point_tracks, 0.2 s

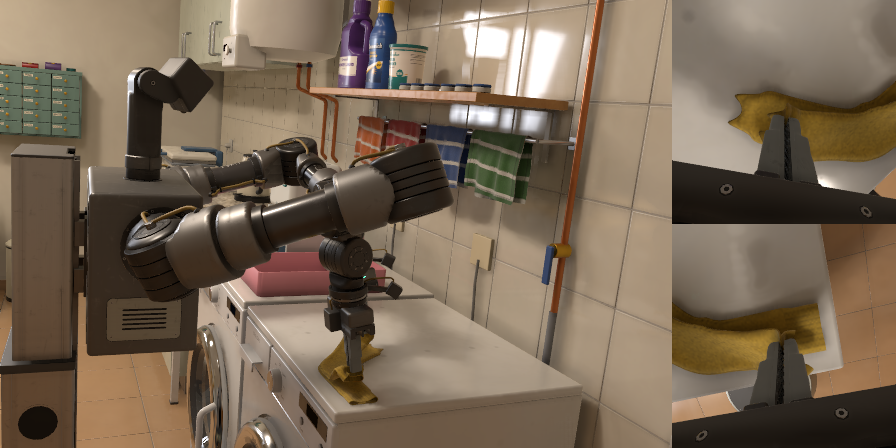R 33 256 1203, 8 97 24, 36 20 -91, 3. L 60 221 1400, 20 98 -1, -55 10 -83, 3. Base. Camera 1375, 8 -98 -18
0: (348.3, 301.2, 1.174)
1: (350.6, 360.4, 1.214)
2: (355.6, 365.3, 1.192)
10: (351.9, 271.4, 1.402)
11: (360.4, 327.9, 1.391)
12: (365.8, 325.5, 1.410)
base: (0.000, 0.000, 0.000)

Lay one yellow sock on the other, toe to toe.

0: (351.8, 310.6, 1.177)
1: (354.5, 369.6, 1.215)
2: (358.9, 374.1, 1.196)
10: (354.8, 279.2, 1.405)
11: (363.8, 335.5, 1.395)
12: (368.6, 333.2, 1.412)
